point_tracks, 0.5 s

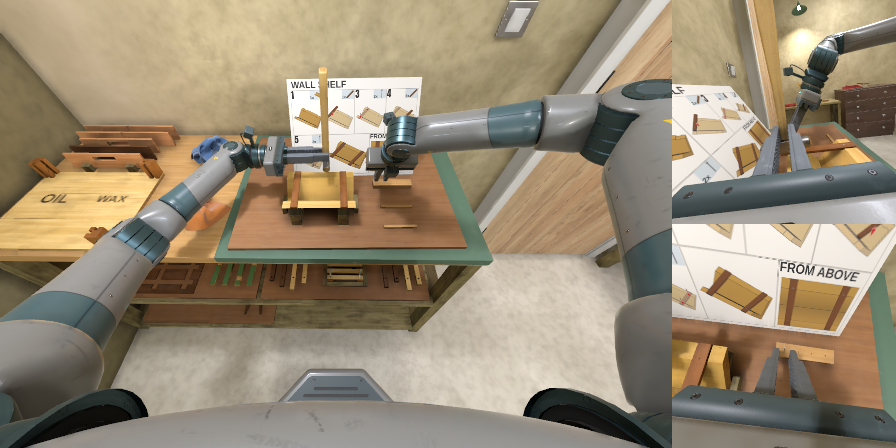R 144 -151 783, 0 14 99, 100 -1 0, 18. L -33 -202 711, 100 -4 3, 5 79 -61, 15. Base. Head 0 52. Camera 600, 0 -61 -79
0: (388.2, 161.2, 0.665)
1: (374.1, 175.8, 0.783)
2: (386.0, 175.7, 0.783)
10: (282.2, 154.5, 0.707)
11: (323.9, 157.1, 0.701)
12: (323.6, 149.8, 0.722)
base: (0.000, 0.000, 0.000)
head: (-0.001, 0.908)

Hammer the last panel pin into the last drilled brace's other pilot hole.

0: (386.5, 164.7, 0.681)
1: (372.8, 178.3, 0.800)
2: (384.5, 178.2, 0.800)
10: (282.2, 154.5, 0.707)
11: (323.9, 155.4, 0.704)
12: (323.7, 151.2, 0.717)
